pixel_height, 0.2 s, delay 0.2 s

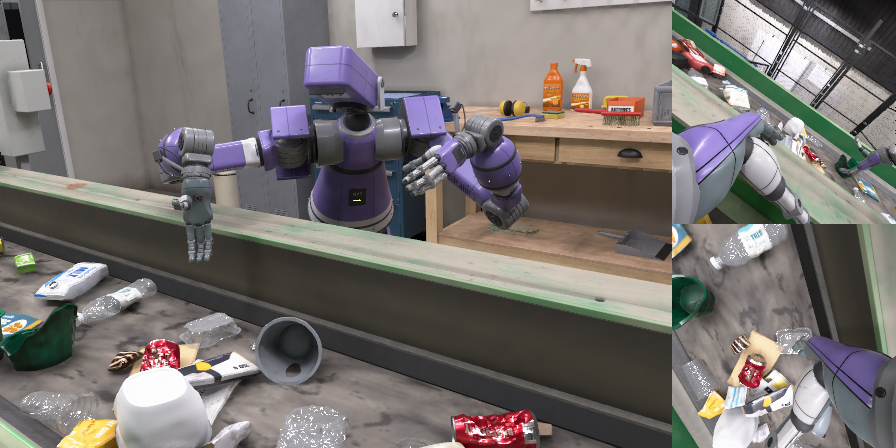R -348 394 1268, -4 42 -90, 3 91 42, 96, tips 15 -36 106, 21 130 107, 4 130 109, -13 131 105. L 145 314 1384, -90 43 10, 8 -6 99, 96, tips 15 12 123, 21 -106 124, 4 -106 125, -13 -107 122. Camera 644, -2 29 96, 100 6 0

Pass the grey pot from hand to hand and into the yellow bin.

R223273178523541438500t500500500i500499500r500500500 L407174331500500500500
